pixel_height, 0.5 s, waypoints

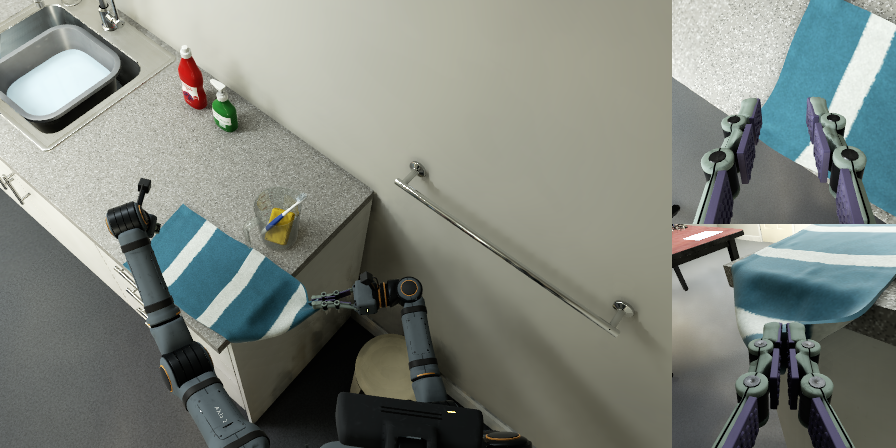R 27 1485 652, -99 15 -7, -4 15 99, 2. L -392 1329 771, -9 88 46, 98 15 -11, 34. Camera 1505, 4 86 51, 100 -5 0

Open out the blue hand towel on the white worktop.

R318301020500500500498 L152253058499472483500
